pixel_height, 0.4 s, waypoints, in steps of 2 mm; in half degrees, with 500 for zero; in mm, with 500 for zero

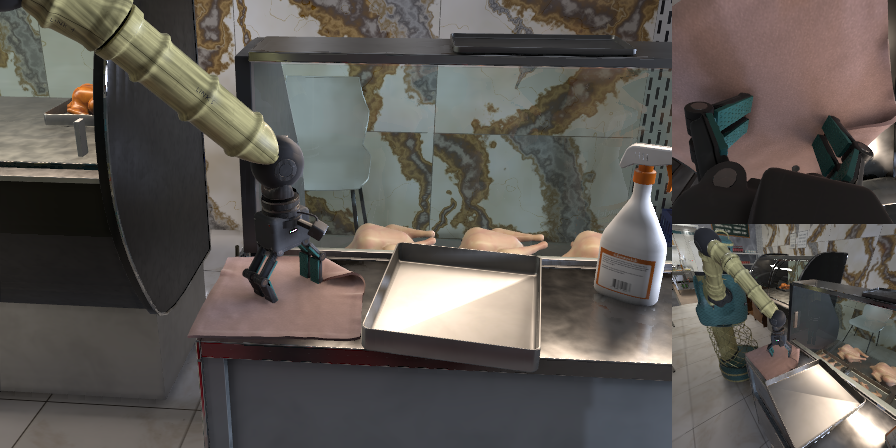R -85 607 1167, 4 100 4, 73 -6 68, 99. Camera 1493, 0 39 92, 100 0 0

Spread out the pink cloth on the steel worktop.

R306278443500501500505
